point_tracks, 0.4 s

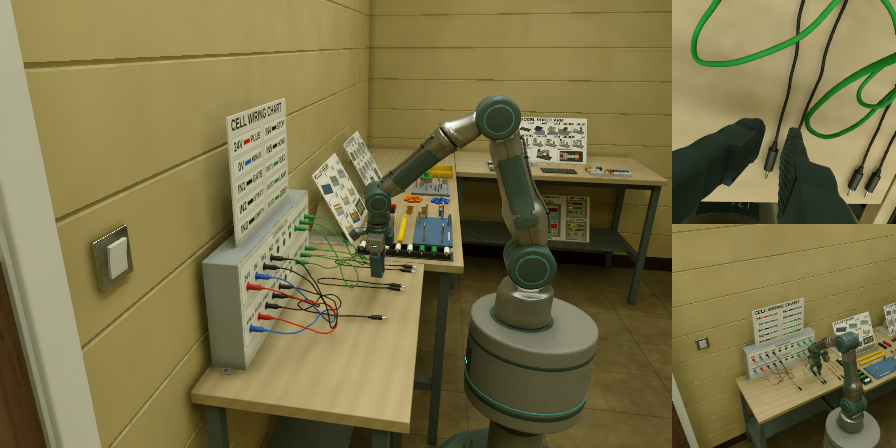R 131 139 1526, 6 86 51, 26 -51 82, 19. Base. Camera 716, 0 -94 -34
0: (377.1, 235.4, 1.465)
1: (376.6, 272.4, 1.510)
2: (379.0, 265.1, 1.542)
base: (0.000, 0.000, 0.000)

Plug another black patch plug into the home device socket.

0: (379.8, 240.6, 1.479)
1: (378.9, 276.9, 1.525)
2: (380.9, 269.4, 1.557)
